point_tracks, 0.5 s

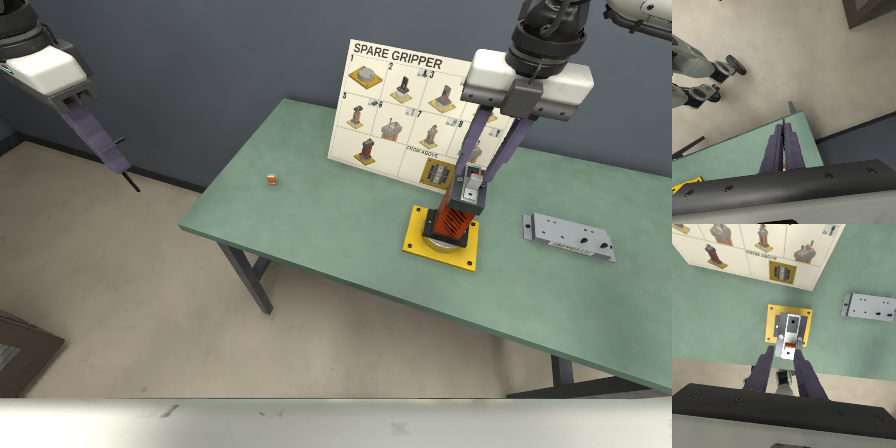R 231 -92 463, 0 58 81, 93 30 -21, 36. L -349 -98 442, 0 58 81, -83 -45 32, 4. Base. Head 0 54. Camera 1358, 0 -58 -81
0: (511.5, 99.5, 0.366)
1: (456.8, 163.4, 0.469)
2: (491.9, 172.1, 0.457)
10: (53.0, 86.9, 0.345)
11: (110.7, 158.3, 0.446)
12: (119.6, 164.0, 0.438)
base: (0.000, 0.000, 0.000)
head: (0.001, 0.949)

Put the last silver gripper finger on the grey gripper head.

0: (424.7, 92.1, 0.379)
1: (390.3, 155.9, 0.482)
2: (422.8, 164.1, 0.470)
10: (53.0, 87.1, 0.346)
11: (111.5, 158.8, 0.446)
12: (118.8, 163.5, 0.440)
head: (0.002, 0.947)
